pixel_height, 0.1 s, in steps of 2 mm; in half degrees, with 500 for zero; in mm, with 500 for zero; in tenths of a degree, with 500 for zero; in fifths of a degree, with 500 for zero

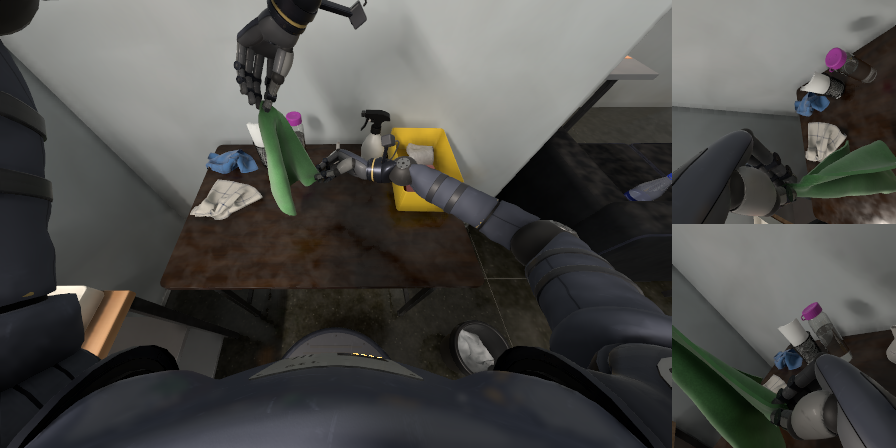R -48 437 441, -90 26 -34, -36 0 93, 0, tips 15 39 125, 21 53 126, 3 49 126, -13 47 121, -28 49 109. L -133 236 429, -32 86 -40, 59 -15 -79, 0, tips 13 -38 126, 21 -52 126, 4 -52 127, -13 -47 122, -28 -49 109. Base. Head 0 57. Camera 1300, 0 84 54, 100 0 0

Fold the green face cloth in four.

R317173432t501520493i499488495m501494497r500500500l500500500 L266101532t504479493i499512496m501508496r500500500l500500500
